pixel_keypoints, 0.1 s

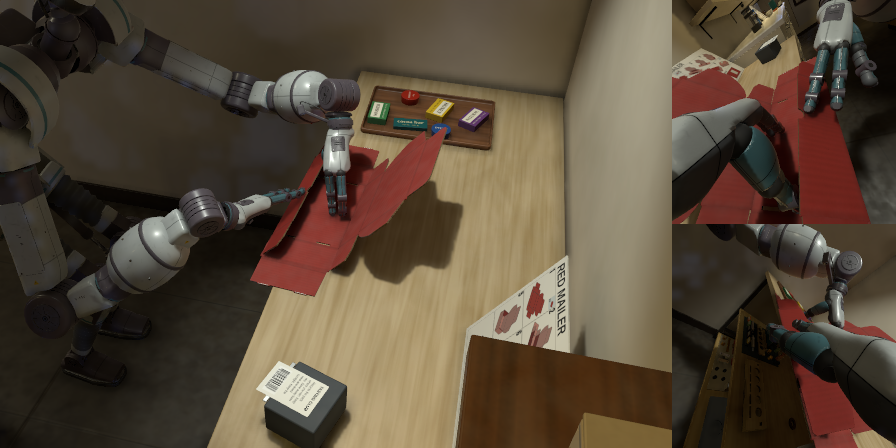R -165 31 1733, 35 65 67, 57 -72 40, 59, tips 88 108 107, 47 180 115, 7 196 118. L -5 -79 1809, 0 76 65, -7 -65 76, 115, tips 21 11 152, 30 -122 156, 6 -128 155. Base. Camera 1979, 2 -74 -67

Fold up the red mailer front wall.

R411469500421537499443499501t499500500i500500500m494502493 L497406505495438504498485508t503495501i500492498m501498501 B500500500
